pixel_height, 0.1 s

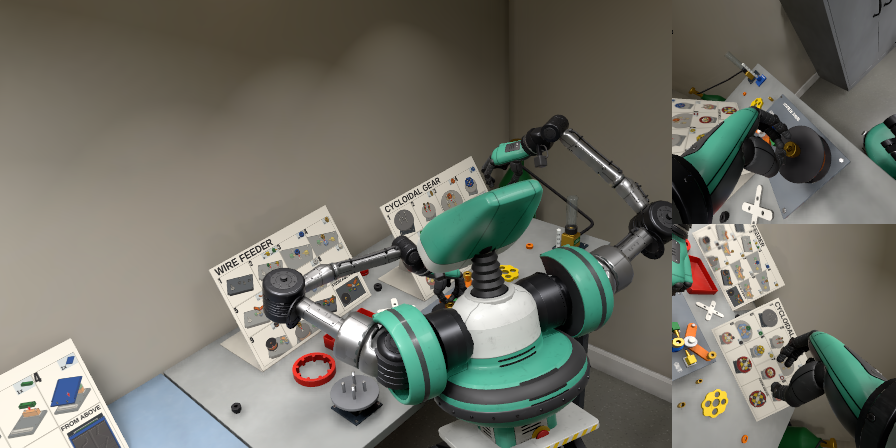R 345 833 1671, -6 95 32, -94 -16 30, 32, tips 15 23 124, 24 70 125, 6 70 125, -10 40 66, -22 39 60. L 167 1050 1456, 1 100 1, -86 2 -51, 7, tips 5 -42 119, 23 -69 126, 5 -59 124, -10 -43 56, -22 -42 51. Base. Camera 1169, -6 48 88, 99 12 0

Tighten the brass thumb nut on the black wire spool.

R500182336500500500501t500499500m500500500r500500499l500499500 L449303115498500501523t509521505i500494500m500490501r500500503l500500502
